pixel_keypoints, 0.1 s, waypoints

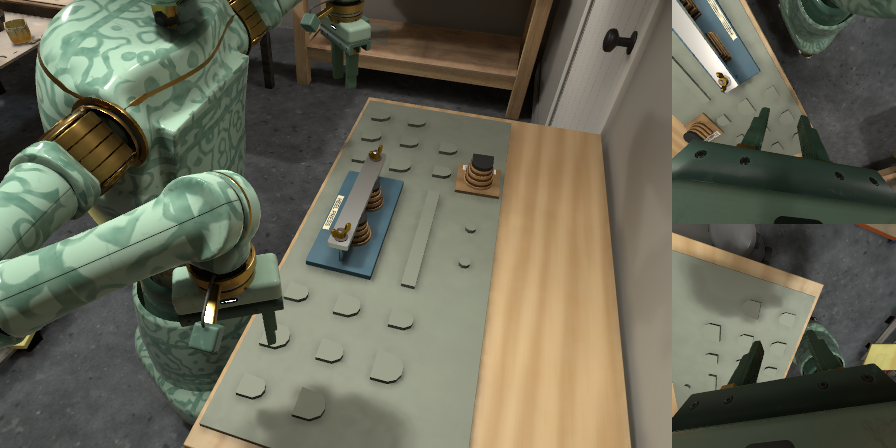R -116 139 606, 1 71 70, -98 15 -14, 60. L 17 -294 992, 0 72 70, -49 -60 63, 40. Base. Camera 686, 0 -71 -70

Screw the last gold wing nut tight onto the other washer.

R390574501438659501374677501 L509179525501259523516277524 B500500500
